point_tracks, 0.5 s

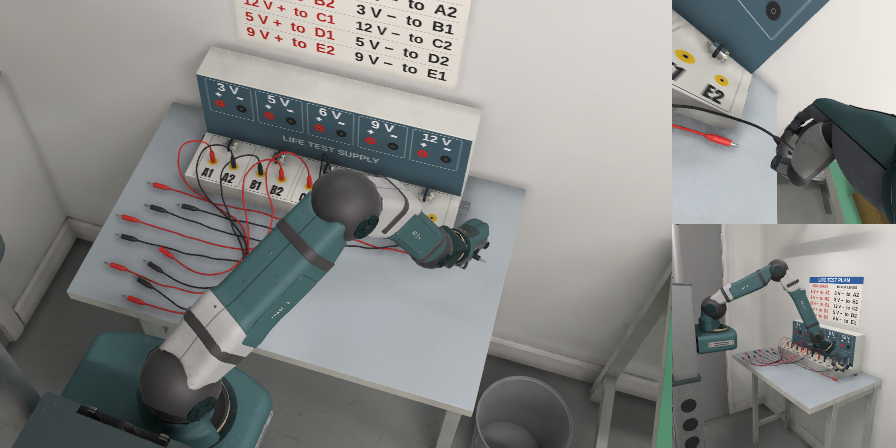R 271 65 1691, 22 54 81, 65 -70 30, 0, tips 18 36 105, 19 56 107, 7 45 62. Base. Camera 1517, 0 -55 -83
0: (466.6, 223.0, 1.594)
1: (469.1, 259.6, 1.688)
2: (475.2, 252.4, 1.694)
3: (0.018, 0.036, 0.105)
4: (0.019, 0.056, 0.107)
5: (0.007, 0.045, 0.062)
base: (0.000, 0.000, 0.000)

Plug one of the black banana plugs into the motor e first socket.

0: (457.3, 222.7, 1.584)
1: (456.6, 244.9, 1.695)
2: (464.5, 238.6, 1.696)
3: (0.019, 0.041, 0.104)
4: (0.020, 0.050, 0.103)
